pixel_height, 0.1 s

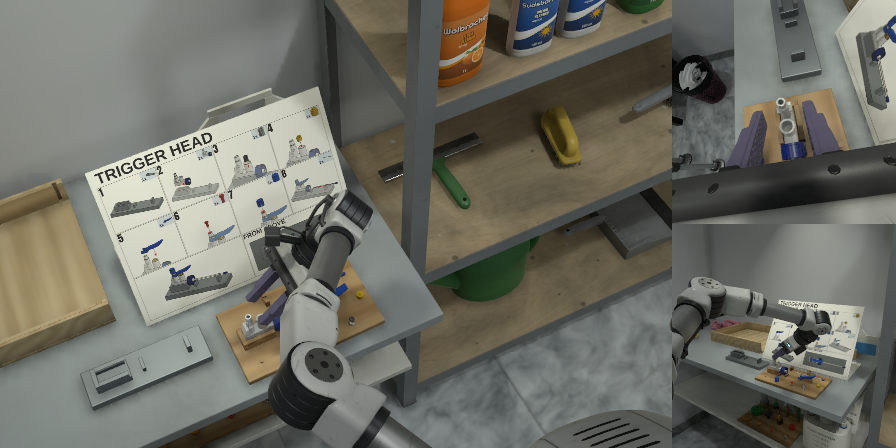R -178 1328 813, -67 66 -34, -45 0 89, 40. Base. Camera 1422, -3 80 59, 100 4 0

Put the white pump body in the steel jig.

R257317067500500500500
